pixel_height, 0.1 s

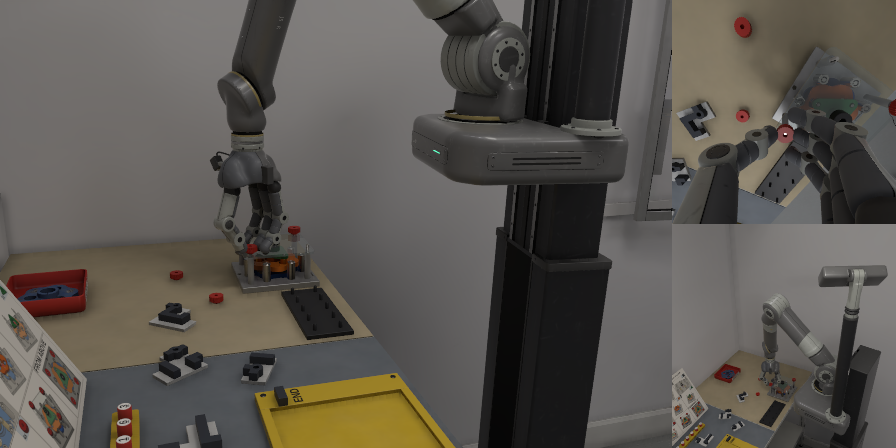R -158 369 1154, 0 100 0, 70 0 71, 19, tips 0 -20 176, 30 13 176, 0 22 179, -30 13 176. Base. Camera 467, 0 28 96, 100 -2 0

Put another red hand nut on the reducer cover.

R248240097500556500485t500509497i500501500m500487496r500501500 B500500500
